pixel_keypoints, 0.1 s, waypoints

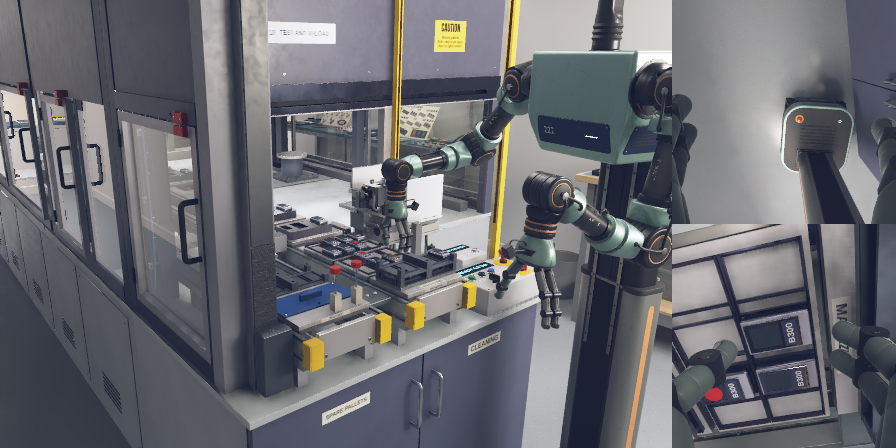R 183 65 1793, 1 96 28, 50 24 -83, 69, tips 0 -44 146, 12 43 147, -12 42 146. L 376 164 1154, -12 97 23, -40 -26 88, 126, tips 0 75 145, 12 -74 147, -12 -74 147. Base. Camera 798, 0 -96 -29

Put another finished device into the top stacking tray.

R556482504546532500564542508t500500500i500500500m500500500 L697535500 B500500500
